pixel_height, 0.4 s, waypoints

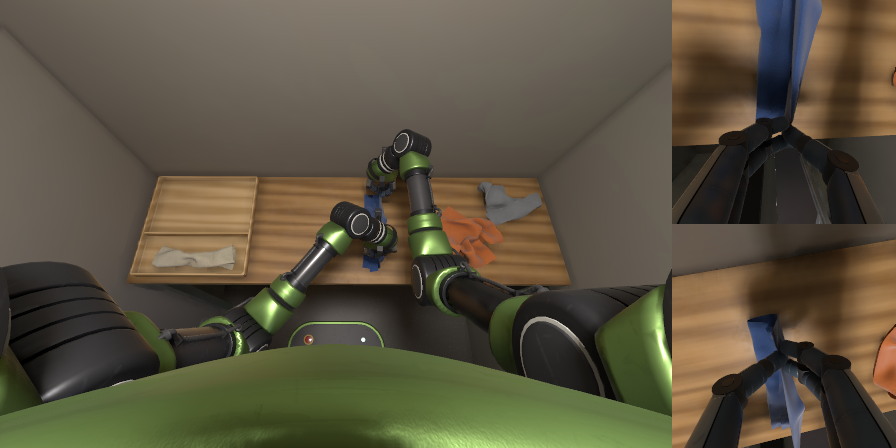R 147 823 485, 11 99 0, 99 -11 -9, 0, tips 0 -6 145, 12 4 147, -12 4 147. L 127 818 273, 11 99 0, 99 -11 -9, 0, tips 0 8 145, 12 -3 147, -12 -3 147. Base. Head 0 66. Camera 918, 0 91 41, 100 0 0

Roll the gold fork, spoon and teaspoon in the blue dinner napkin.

R377189103500500494500t500517491i500486494m500488494 L374250113500500494500t500484492i500514493m500512494 B500500500 E500500
